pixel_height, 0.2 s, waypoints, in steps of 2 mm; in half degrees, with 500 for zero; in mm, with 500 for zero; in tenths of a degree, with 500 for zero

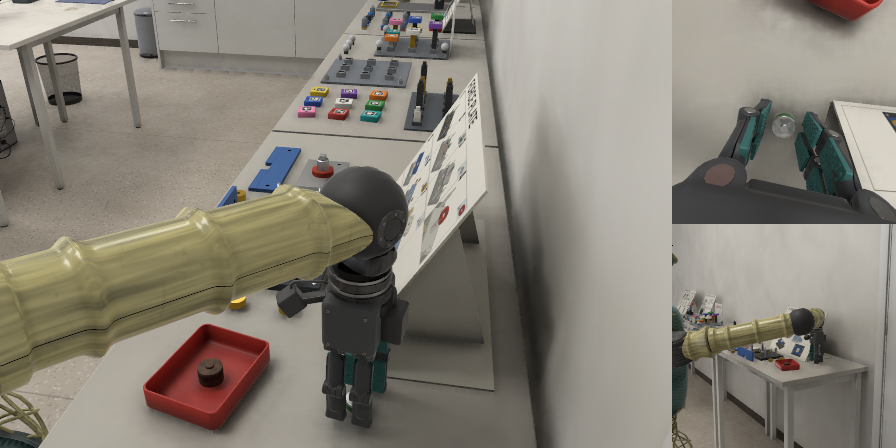R 27 507 505, 1 100 1, 35 -1 94, 43. Base. Camera 1358, 0 50 87, 100 -1 0

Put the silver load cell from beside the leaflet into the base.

R357391425499500499480 B500500500
